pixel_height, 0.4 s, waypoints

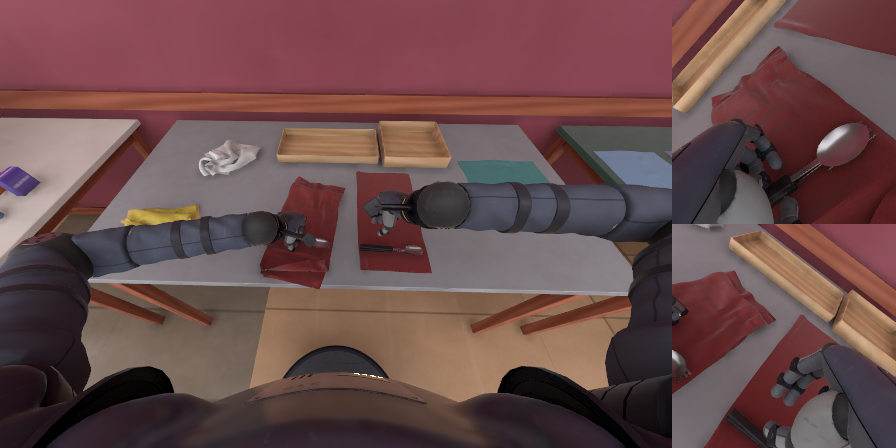R 108 453 320, -14 99 -2, -11 0 99, 23, tips 15 28 124, 24 66 126, 6 66 125, -10 40 66, -21 39 59. L -114 577 356, 0 100 -1, -29 -1 -96, 18, tips 17 -24 107, 17 -70 108, 7 -43 74, -10 -40 66, -22 -39 59. Base. Head 0 54. Camera 584, 0 81 58, 100 0 0

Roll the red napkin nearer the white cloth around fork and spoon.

R379224132500500500499t500499500i500500500m500500500r500500500l500500500 L296235024500500500499t500500500i500500500m500500500r500500500l500499500 B500500500
